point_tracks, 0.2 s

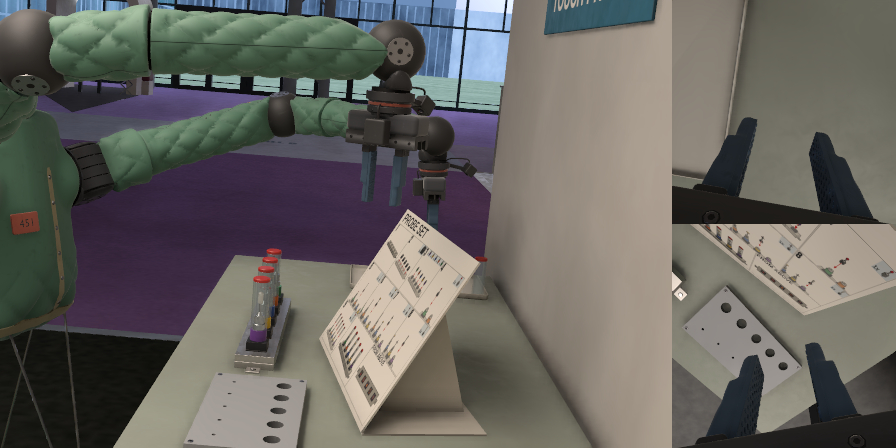R 67 -42 1282, -8 98 19, 87 16 -46, 34. L 216 11 1970, -1 98 18, -4 18 -98, 42. Base. Camera 1375, 8 -98 -19
0: (387.9, 112.4, 1.259)
1: (364.2, 192.0, 1.294)
2: (397.4, 197.2, 1.270)
10: (432.5, 174.9, 1.948)
11: (432.0, 230.5, 1.940)
12: (430.1, 225.2, 2.001)
base: (0.000, 0.000, 0.000)

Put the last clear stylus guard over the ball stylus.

0: (387.9, 112.4, 1.259)
1: (364.2, 192.0, 1.294)
2: (397.4, 197.3, 1.269)
10: (449.7, 180.0, 1.982)
11: (449.8, 234.7, 1.973)
12: (447.4, 229.4, 2.035)
